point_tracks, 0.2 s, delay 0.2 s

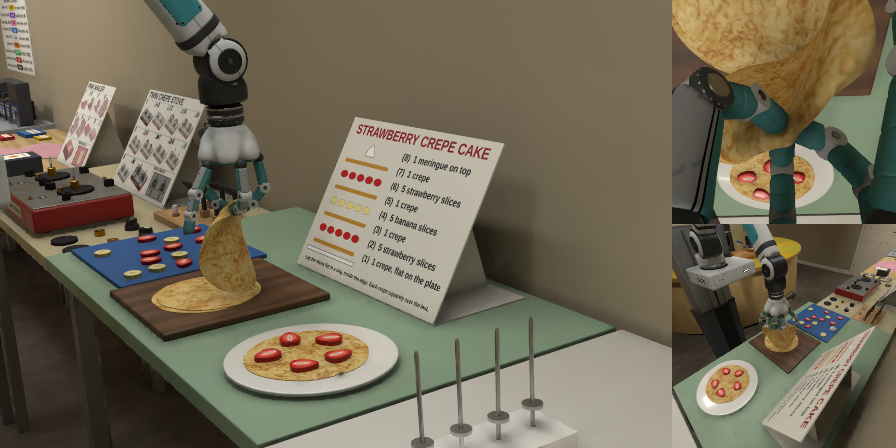R -167 -18 1570, 6 96 27, 90 6 -42, 4, tips 0 -10 131, 91 -30 144, 8 7 133, -7 7 133, -90 -29 144. Base. Camera 544, -6 -96 -26
0: (226.9, 140.8, 1.538)
1: (227.4, 212.0, 1.575)
2: (239.9, 212.8, 1.564)
3: (0.000, -0.010, 0.131)
4: (0.091, -0.030, 0.144)
5: (0.008, 0.007, 0.133)
6: (-0.007, 0.007, 0.133)
7: (-0.090, -0.029, 0.144)
base: (0.000, 0.000, 0.000)

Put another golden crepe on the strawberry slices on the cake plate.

0: (233.2, 147.5, 1.465)
1: (236.1, 221.5, 1.504)
2: (243.2, 223.6, 1.489)
3: (0.000, -0.008, 0.130)
4: (0.093, -0.030, 0.143)
5: (0.004, 0.005, 0.130)
6: (-0.003, 0.005, 0.130)
7: (-0.092, -0.030, 0.144)
